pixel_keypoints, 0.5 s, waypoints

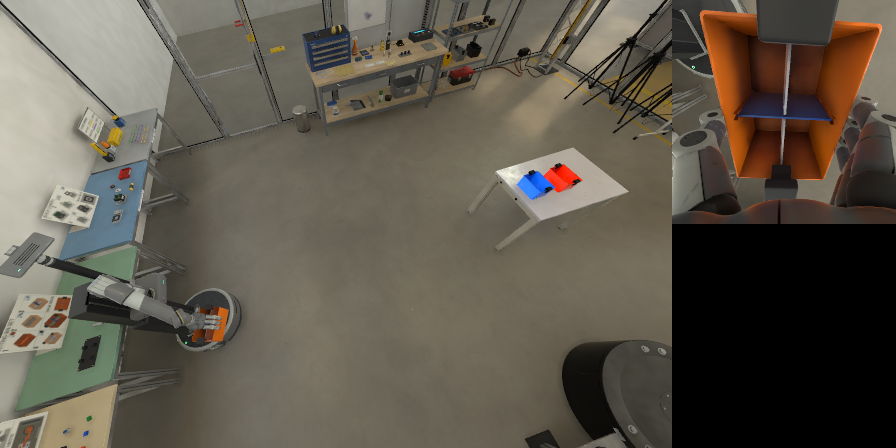R -872 675 1517, 9 49 86, 99 -8 -6, 138, tips 0 -80 177, 30 81 178, 0 80 178, -30 80 178. Base. Camera 2584, -9 -50 -86

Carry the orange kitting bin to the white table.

R360644499361648499380646500t500530504i500482503m500478504r500484503 B500500547
